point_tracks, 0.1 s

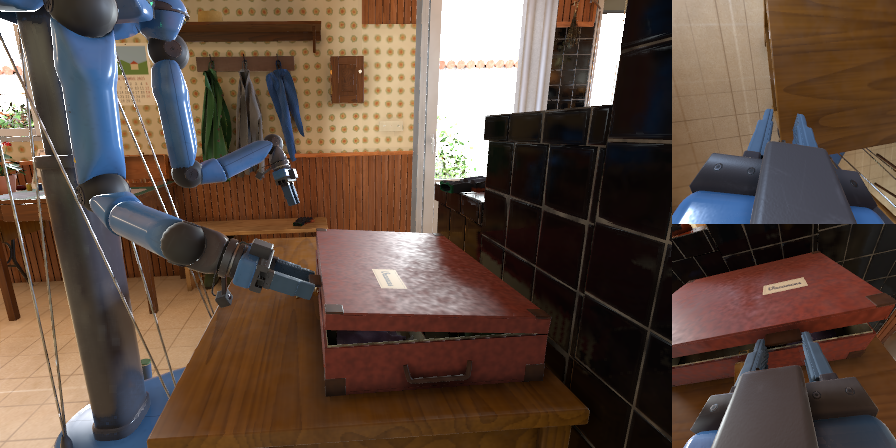R -54 108 674, 93 33 15, 6 24 -97, 50. L -158 -82 1379, 33 94 6, -20 14 -97, 31. Base. Camera 388, -2 -97 -24
0: (241.4, 261.3, 0.657)
1: (305.7, 275.1, 0.708)
2: (305.2, 290.5, 0.640)
10: (281.4, 170.1, 1.371)
11: (290.2, 201.4, 1.354)
12: (294.6, 200.3, 1.403)
base: (0.000, 0.000, 0.000)

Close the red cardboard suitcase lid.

0: (241.2, 262.3, 0.659)
1: (305.4, 277.0, 0.705)
2: (304.8, 290.2, 0.647)
10: (281.4, 170.2, 1.372)
11: (290.2, 201.5, 1.354)
12: (294.6, 200.4, 1.404)
